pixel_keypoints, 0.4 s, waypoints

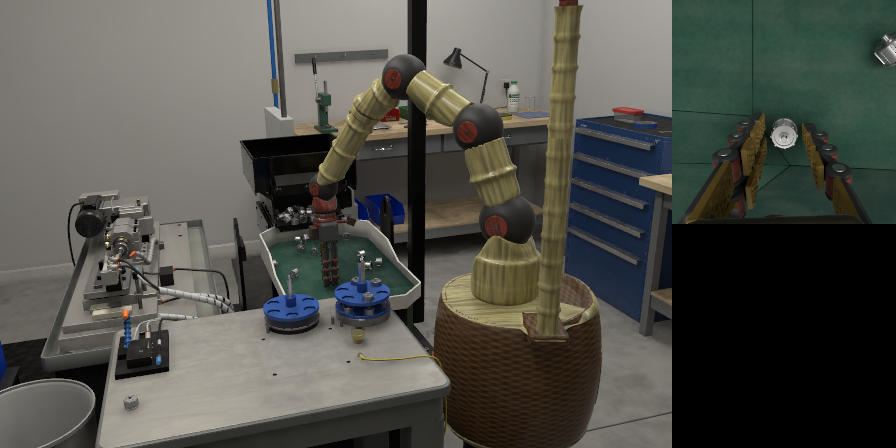R -24 158 1856, 4 95 30, -34 -27 90, 38. Base. Camera 690, -4 -95 -31

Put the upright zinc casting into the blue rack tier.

R489521500492579509490575491 B500500500
